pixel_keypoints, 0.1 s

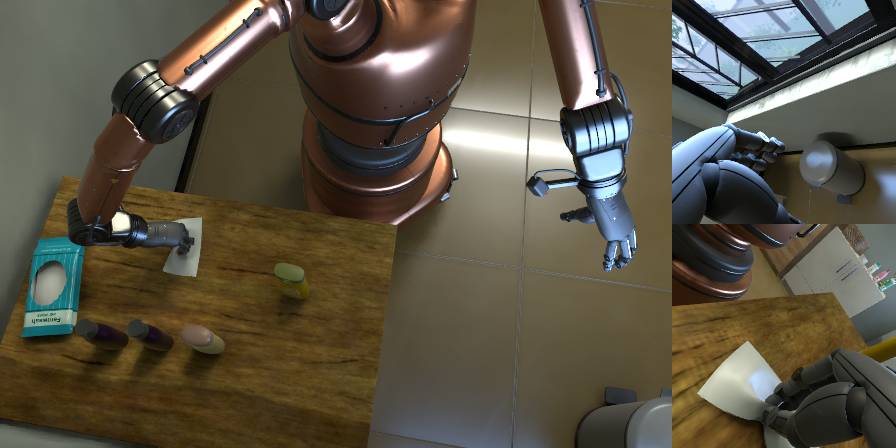R -329 38 1187, 3 35 94, 100 -10 0, 0, tips 13 36 103, 17 47 105, 3 47 105, -10 42 102. L 391 25 880, 2 36 93, -58 -76 30, 81, tips 13 10 103, 18 -89 104, 3 -89 105, -11 -90 102. Camera 1131, -2 -36 -93

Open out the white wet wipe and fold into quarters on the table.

R324497502338526502348525502t500504498i500497498m500500499r499505500 L784479500
